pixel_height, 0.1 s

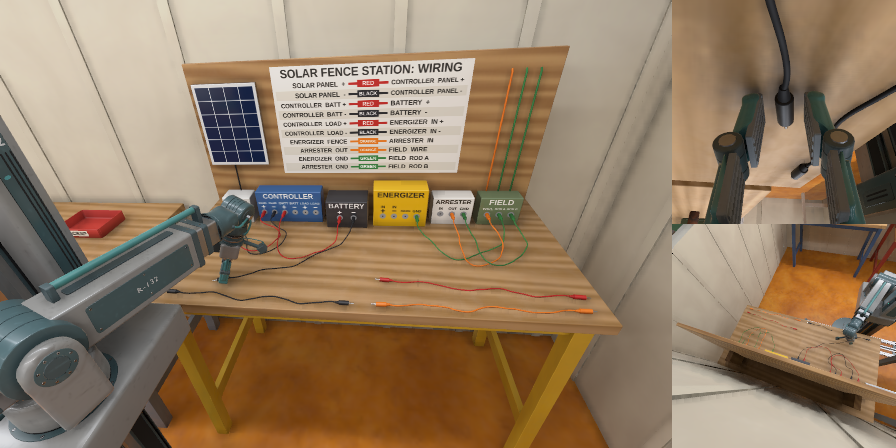R -378 652 749, -36 93 -9, 23 0 -97, 27. Base. Camera 673, -3 54 84, 100 5 0

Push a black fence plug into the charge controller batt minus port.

R223274021500500500473
